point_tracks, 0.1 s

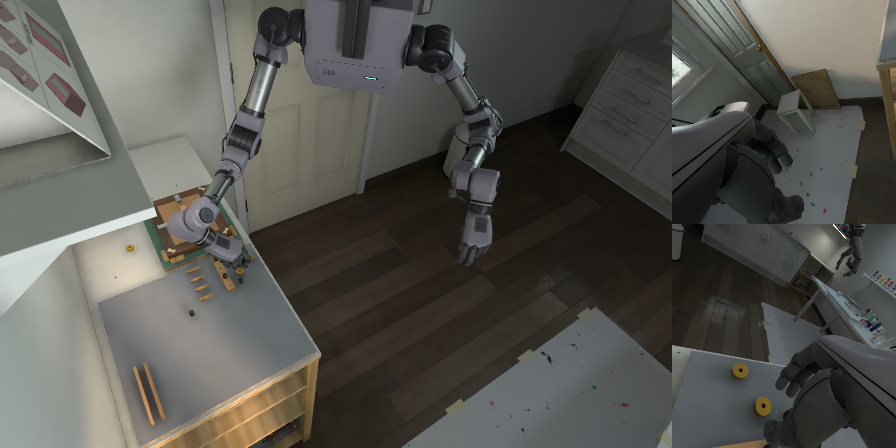R -320 121 1315, -4 67 74, 100 2 3, 35, tips 15 22 124, 23 72 125, 5 72 125, -11 40 66, -27 38 59. L 371 89 1237, -8 68 73, 14 -72 68, 34, tips 15 -23 124, 23 -71 125, 5 -71 125, -11 -40 66, -27 -38 60. Base. Camera 1142, 8 -67 -73
0: (227.2, 236.7, 1.226)
1: (224.3, 261.5, 1.314)
2: (241.9, 261.7, 1.316)
3: (0.015, 0.022, 0.124)
4: (0.023, 0.072, 0.125)
5: (0.005, 0.072, 0.125)
6: (-0.011, 0.040, 0.066)
7: (-0.027, 0.038, 0.059)
10: (473.7, 225.7, 1.150)
11: (459.9, 246.2, 1.256)
12: (461.0, 260.1, 1.219)
13: (0.015, -0.023, 0.124)
14: (0.023, -0.071, 0.125)
15: (0.005, -0.071, 0.125)
16: (-0.011, -0.040, 0.066)
17: (-0.027, -0.038, 0.060)
base: (0.000, 0.000, 0.000)

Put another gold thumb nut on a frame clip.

0: (228.7, 238.6, 1.229)
1: (225.2, 263.4, 1.316)
2: (242.9, 263.4, 1.319)
10: (473.6, 225.7, 1.150)
11: (459.7, 246.1, 1.256)
12: (460.9, 260.1, 1.219)
15: (0.005, -0.071, 0.124)
17: (-0.027, -0.038, 0.059)
